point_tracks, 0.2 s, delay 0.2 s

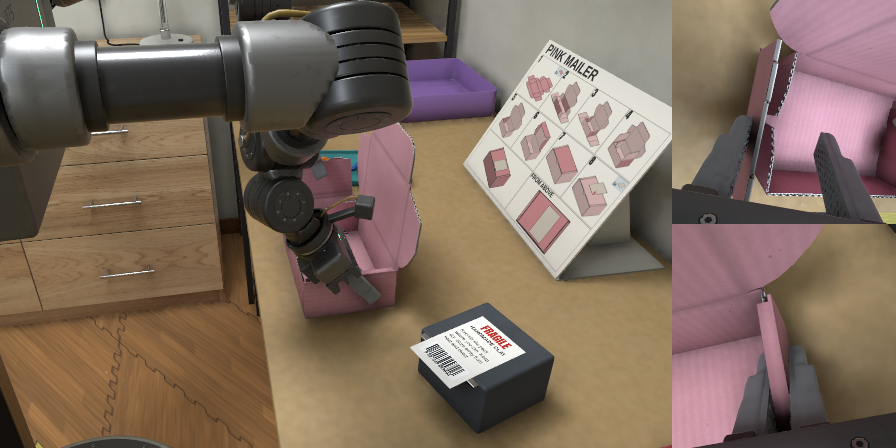R 49 98 898, 59 61 53, 21 51 -83, 9. L -33 -93 1036, 38 88 29, 20 22 -95, 48. Base. Camera 585, 0 -85 -52
0: (318.7, 240.9, 0.835)
1: (365.6, 283.8, 0.910)
2: (370.7, 295.7, 0.886)
10: (287.0, 101.3, 1.002)
11: (318.9, 170.6, 1.004)
12: (312.0, 165.1, 1.069)
base: (0.000, 0.000, 0.000)

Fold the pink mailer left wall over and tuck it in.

0: (319.2, 244.1, 0.838)
1: (366.5, 288.5, 0.910)
2: (370.0, 297.0, 0.893)
10: (289.3, 127.7, 0.936)
11: (329.0, 199.0, 0.938)
12: (321.3, 191.6, 1.002)
